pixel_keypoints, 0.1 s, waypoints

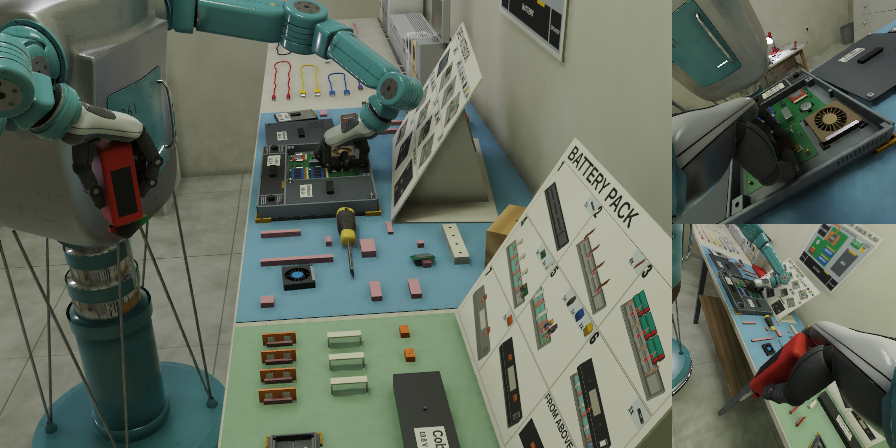R -269 -45 970, 6 81 58, 78 -40 48, 35, tips 16 13 124, 22 63 125, 5 64 125. L 13 -114 1576, -2 74 67, 100 -2 5, 14, tips 18 -27 105, 17 -68 107, 7 -44 74. Base. Camera 624, -5 -89 -45

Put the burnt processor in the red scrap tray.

R268318499275454503304436496t503544486i498471487m500484493 L506346501514418501496418501t499501502i500500500m500500499 B500500500
